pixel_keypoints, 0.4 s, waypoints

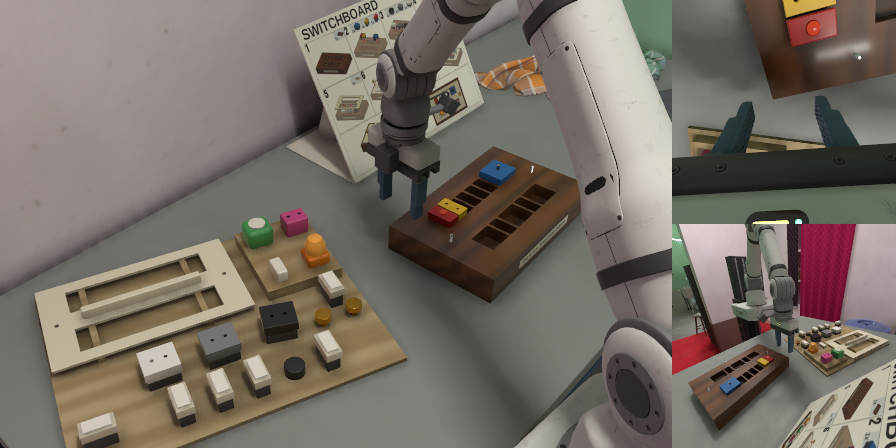R 103 -37 1144, 2 78 62, 65 46 -61, 59. Base. Camera 788, -1 -78 -62

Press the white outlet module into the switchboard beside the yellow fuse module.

R487424432473503439504544433 B500500500
